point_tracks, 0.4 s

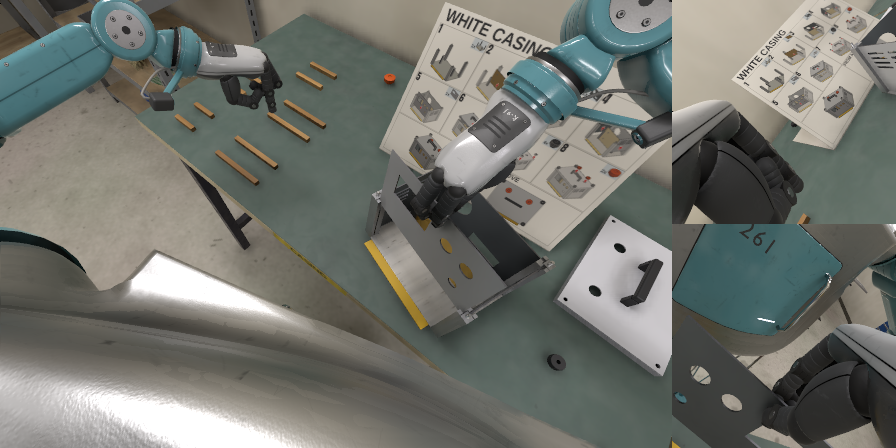R 125 -12 359, -10 53 84, -85 39 -35, 0, tips 16 40 124, 20 52 125, 4 52 125. L -119 -213 540, 29 35 89, -89 45 11, 0, tips 21 -44 80, 18 -47 124, 6 -43 74. Base. Head 23 62. Camera 1405, 0 -48 -88
0: (495.0, 136.0, 0.258)
1: (445.4, 210.0, 0.362)
2: (433.3, 216.3, 0.355)
3: (0.016, 0.040, 0.124)
4: (0.020, 0.052, 0.125)
5: (0.004, 0.052, 0.125)
10: (229.0, 46.8, 0.433)
11: (264.5, 107.9, 0.541)
12: (274.0, 102.5, 0.539)
13: (0.021, -0.044, 0.080)
14: (0.018, -0.047, 0.124)
15: (0.006, -0.043, 0.074)
base: (0.000, 0.000, 0.000)
head: (0.401, 1.076)

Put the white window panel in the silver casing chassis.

0: (483.8, 153.5, 0.277)
1: (439.8, 219.0, 0.382)
2: (428.2, 225.2, 0.375)
3: (0.017, 0.052, 0.120)
4: (0.020, 0.043, 0.121)
5: (0.004, 0.048, 0.123)
10: (228.8, 46.6, 0.433)
11: (264.4, 107.8, 0.541)
12: (274.0, 102.3, 0.538)
13: (0.021, -0.044, 0.081)
14: (0.017, -0.048, 0.125)
